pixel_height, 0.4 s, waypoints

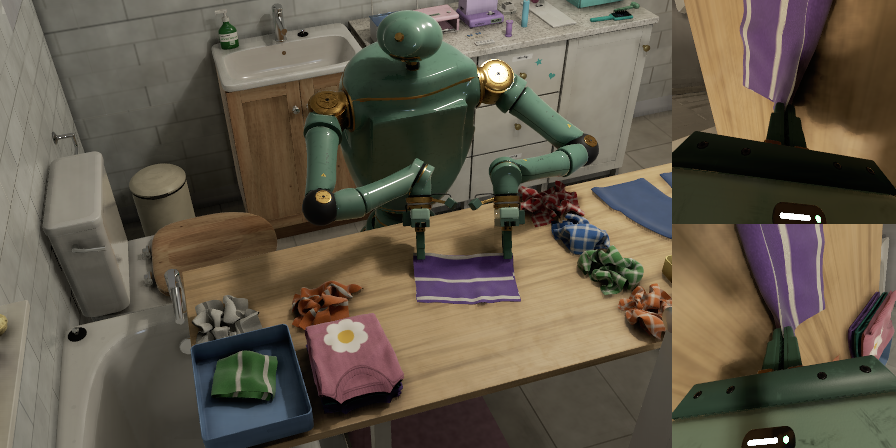R 138 1202 1384, -3 79 -61, -5 -61 -79, 3. L 361 1204 1370, -3 79 -61, 4 61 79, 3. Base. Camera 1243, -4 62 79, 100 7 0

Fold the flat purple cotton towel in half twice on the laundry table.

R420254024492500501502 L505252024492500501502 B500500500
